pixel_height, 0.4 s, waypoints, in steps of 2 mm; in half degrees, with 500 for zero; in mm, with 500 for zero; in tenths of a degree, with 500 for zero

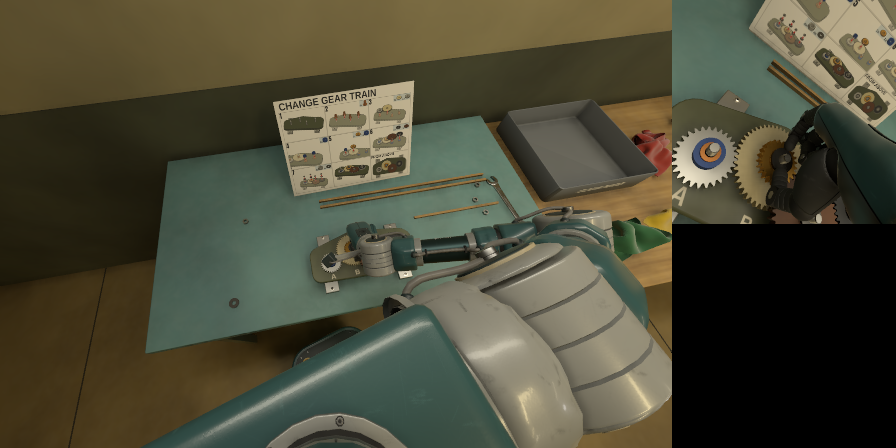R 51 708 275, -1 100 -2, -19 2 98, 12, tips 18 27 107, 17 65 108, 6 45 65, -10 42 58, -22 41 53. Base. Camera 1614, 0 90 44, 100 0 0

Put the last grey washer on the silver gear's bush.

R353246453500500500508t499494500i499507500m500499504r500500503l500498502 B500500500
